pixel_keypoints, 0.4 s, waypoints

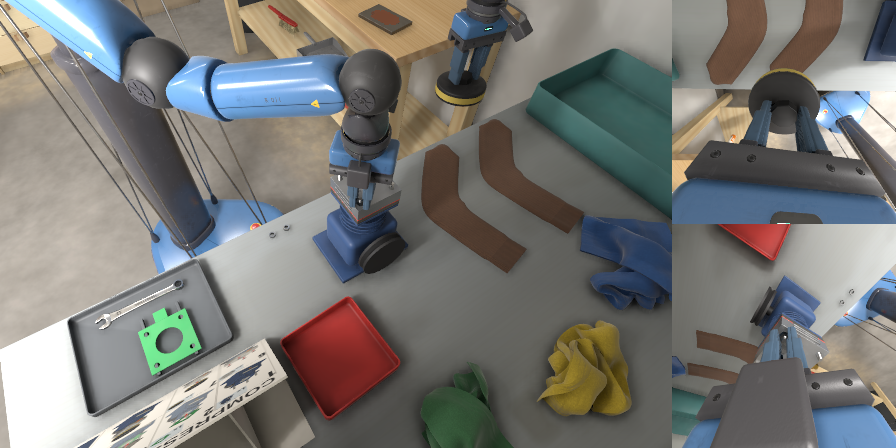R 42 -44 650, 0 57 82, -97 -20 14, 12. L 268 -313 803, 0 57 82, -93 31 -21, 36. Base. Camera 1589, 0 -57 -82

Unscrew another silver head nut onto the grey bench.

R528381500527455509518463491 L645187499622275504630272495 B500500500
